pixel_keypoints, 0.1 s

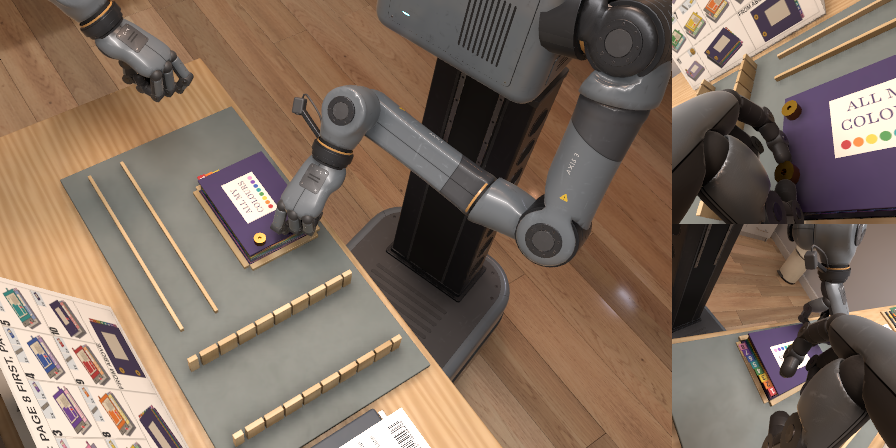R -289 -215 1228, -6 56 83, 93 33 -15, 18, tips 17 22 108, 26 70 109, 6 44 75, -13 40 66. L -63 1 1254, -8 57 82, 53 -67 52, 6, tips 18 -29 108, 25 -58 109, 6 -45 64, -14 -43 57. Camera 1091, 6 -56 -83

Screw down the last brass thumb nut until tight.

R311215500312295500330305500t500500500i500500500m500500500r500500500 L463434501464495499456506503t501496498i499508496m500500500r500500500
